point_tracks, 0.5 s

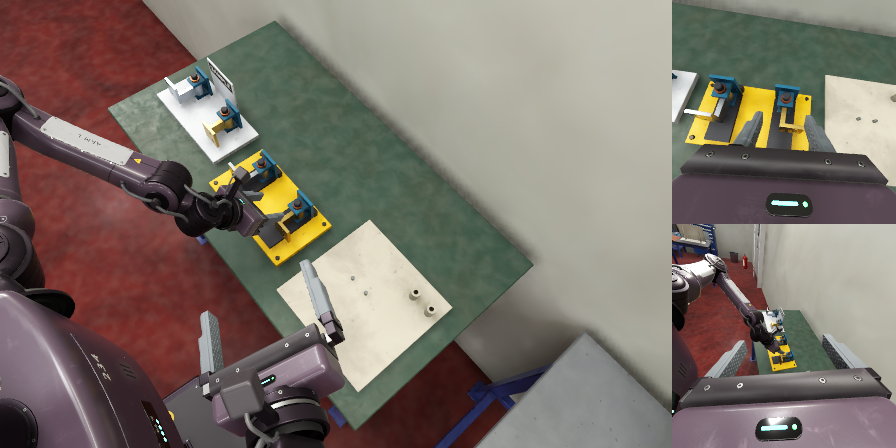R -81 80 477, -29 -65 70, 88 -46 -7, 110. L -151 -38 1003, 47 -10 87, 69 67 -29, 60. Camera 1929, 4 -43 -90
0: (281.4, 404.4, 0.392)
1: (205.4, 325.9, 0.481)
2: (312.5, 270.4, 0.472)
10: (230.6, 210.1, 0.898)
11: (278.6, 217.6, 0.991)
12: (255.7, 194.3, 1.015)

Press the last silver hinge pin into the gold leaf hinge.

0: (282.1, 404.2, 0.393)
1: (206.2, 325.8, 0.482)
2: (313.2, 270.4, 0.472)
10: (215.3, 215.9, 0.874)
11: (267.5, 224.7, 0.966)
12: (241.3, 197.5, 0.992)
